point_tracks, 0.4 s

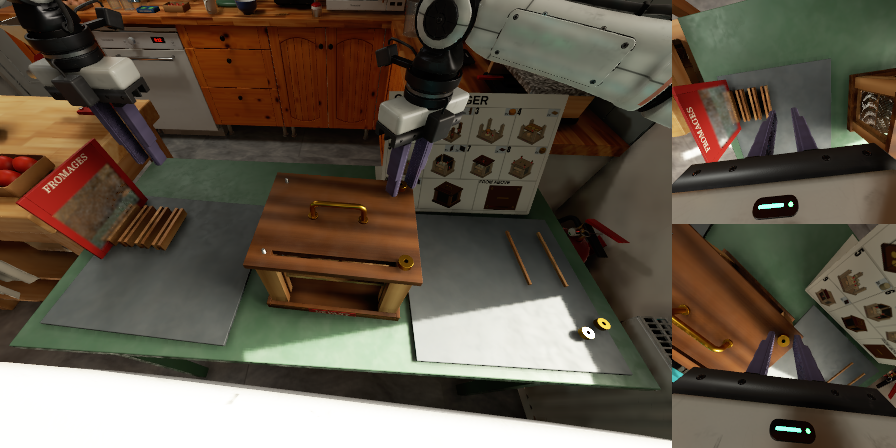R 126 -76 479, 0 60 80, 87 -40 30, 35. L -365 -132 488, 0 60 80, 99 8 -7, 27. Base. Head 6 53. Camera 547, 0 -61 -80
0: (417.0, 126.2, 0.383)
1: (389.3, 188.3, 0.471)
2: (411.7, 178.4, 0.487)
10: (102.1, 92.8, 0.392)
11: (159.5, 156.1, 0.486)
12: (136.7, 154.6, 0.489)
base: (0.000, 0.000, 0.000)
head: (0.100, 0.919)

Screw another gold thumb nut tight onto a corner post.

0: (417.2, 126.2, 0.383)
1: (392.9, 186.7, 0.473)
2: (408.5, 179.9, 0.485)
10: (102.2, 92.9, 0.392)
11: (159.6, 156.2, 0.486)
12: (136.8, 154.6, 0.489)
head: (0.099, 0.919)
